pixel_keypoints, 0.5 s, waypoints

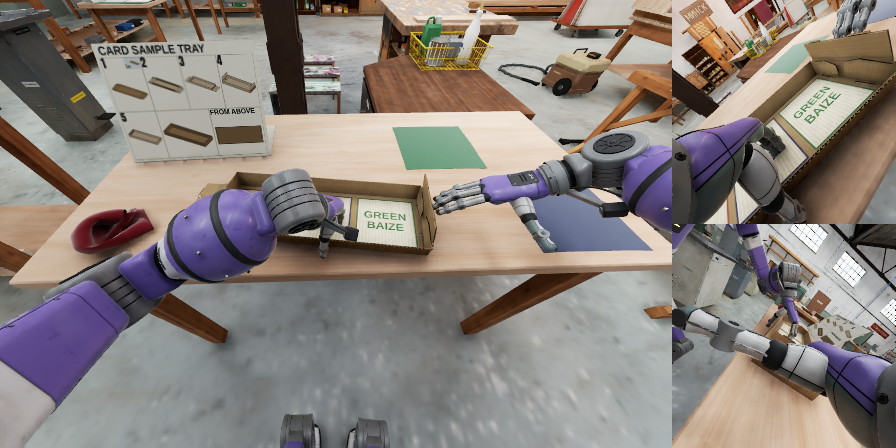R 296 -7 493, -25 58 78, -96 -26 -12, 96, tips 122 2 32, 24 128 112, 8 135 115, -15 128 112. L -12 26 507, -1 65 76, -31 72 -62, 79, tips 15 1 124, 21 -94 125, 4 -92 125, -13 -95 122. Base. Camera 1273, 0 -62 -78

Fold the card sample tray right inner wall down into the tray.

R680435500655504500609483500t491491525i498485509m495475509r502484508 L494461514486544509500500504t500500500i500499500m500505502r500500500 B500500500
